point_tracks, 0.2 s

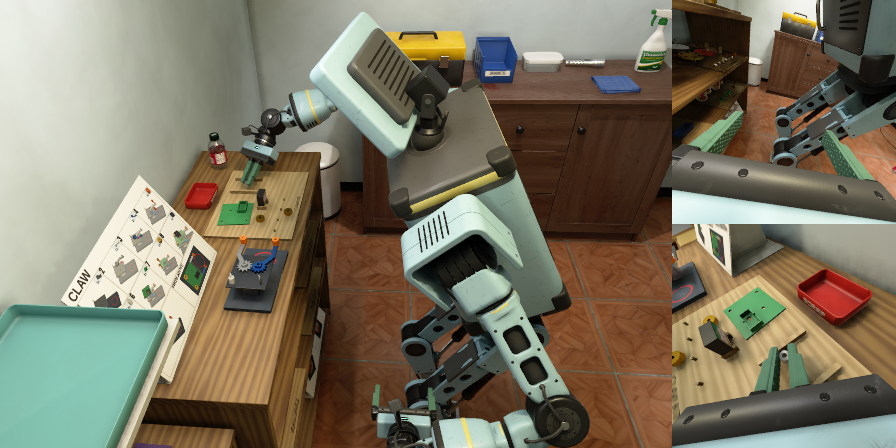R -283 -138 1683, -40 91 -9, -84 -32 44, 12. L 157 391 1227, 12 -40 91, 99 3 -12, 110. Base. Camera 1839, -4 -77 -63
0: (261.6, 145.6, 1.694)
1: (250.1, 181.0, 1.676)
2: (242.3, 178.1, 1.690)
10: (402.6, 431.0, 1.118)
11: (431.2, 393.6, 1.219)
12: (374.7, 390.0, 1.235)
base: (0.000, 0.000, 0.000)

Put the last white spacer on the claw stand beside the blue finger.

0: (260.3, 138.8, 1.666)
1: (247.3, 174.3, 1.651)
2: (242.3, 172.5, 1.659)
10: (402.8, 431.1, 1.118)
11: (431.3, 393.6, 1.219)
12: (374.8, 390.1, 1.235)
